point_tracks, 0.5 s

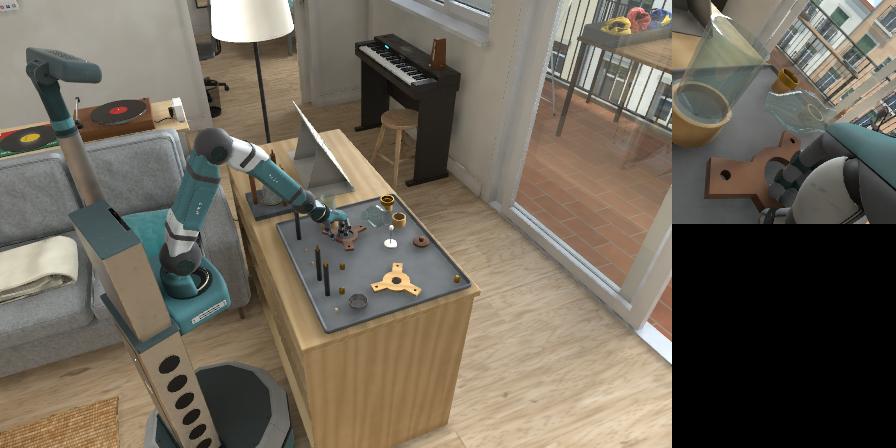R 6 40 1640, 8 77 64, 86 -37 34, 11, tips 15 31 124, 21 55 126, 4 57 125. Base. Camera 1094, -4 -79 -62
0: (333.8, 207.3, 1.564)
1: (332.8, 236.0, 1.635)
2: (340.3, 232.7, 1.646)
3: (0.015, 0.031, 0.124)
4: (0.021, 0.055, 0.126)
5: (0.004, 0.057, 0.125)
base: (0.000, 0.000, 0.000)

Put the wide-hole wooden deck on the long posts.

0: (333.0, 198.6, 1.542)
1: (333.5, 227.4, 1.615)
2: (338.4, 225.3, 1.621)
3: (0.017, 0.049, 0.119)
4: (0.020, 0.045, 0.121)
5: (0.005, 0.052, 0.123)
